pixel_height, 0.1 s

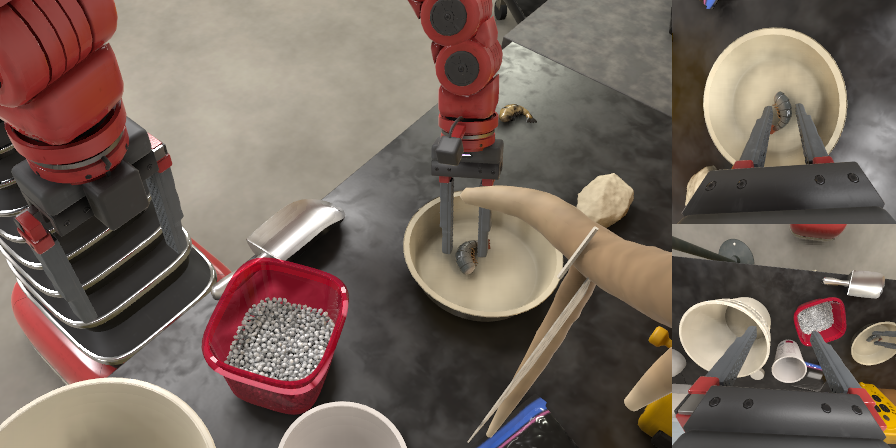R -167 452 318, 0 100 0, 67 0 74, 80. L 162 705 535, 5 89 -46, -95 19 27, 33. Camera 732, 0 78 63, 100 0 0

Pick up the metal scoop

R124257298500500500500 L466235045
